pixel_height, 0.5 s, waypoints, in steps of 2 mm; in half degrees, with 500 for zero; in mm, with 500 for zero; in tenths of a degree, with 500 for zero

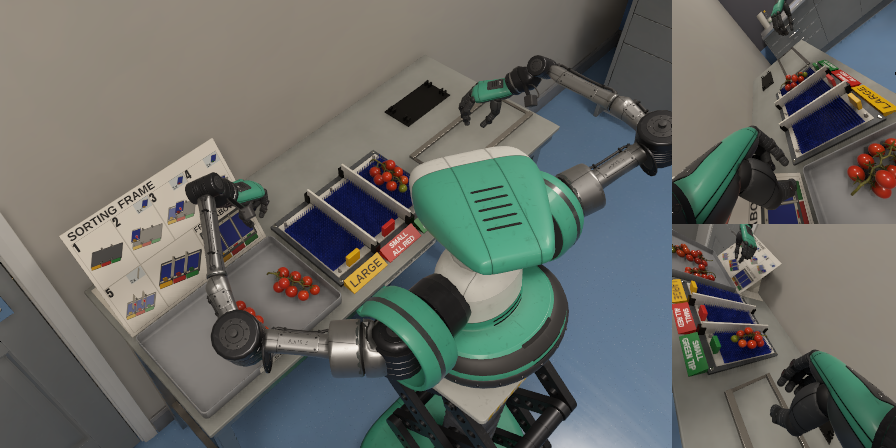R 312 1149 1263, -17 99 3, -97 -17 18, 26, tips 15 26 124, 21 68 125, 4 67 125, -13 68 121, -27 70 109. L -248 1163 968, -2 100 2, -61 0 -79, 10, tips 15 -29 124, 15 -64 125, 6 -44 74, -10 -40 66, -21 -39 60. Base. Camera 2189, -4 78 63, 100 5 0

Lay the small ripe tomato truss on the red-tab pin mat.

R475120520500500500501t500500500i500499499m500500500r500501500l500501500 L250221513498501498500t500500500i499500500m500500500r500499499l499500499
